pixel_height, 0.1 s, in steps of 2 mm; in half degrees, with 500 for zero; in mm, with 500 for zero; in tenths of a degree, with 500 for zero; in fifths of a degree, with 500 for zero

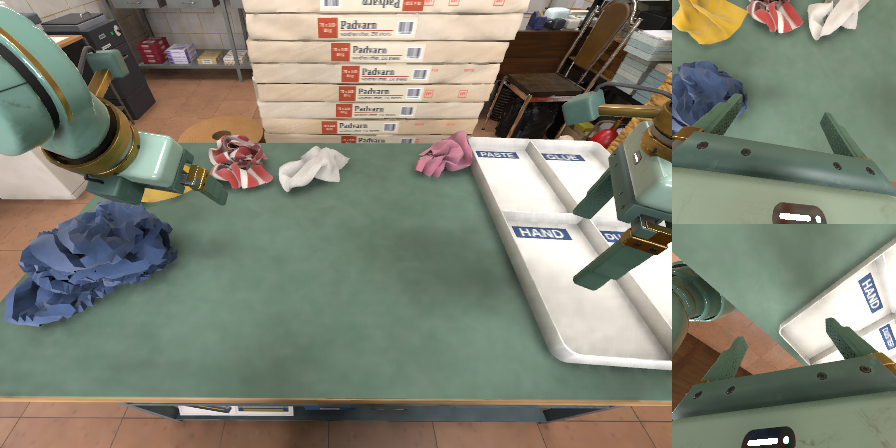R 300 253 203, 0 100 0, 50 0 87, 110. L -220 251 293, 0 87 50, 99 9 -15, 110. Base. Head 0 48. Camera 1295, 0 74 67, 100 0 0

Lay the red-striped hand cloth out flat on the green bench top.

R588239521 L178188522 B513494501 E500500
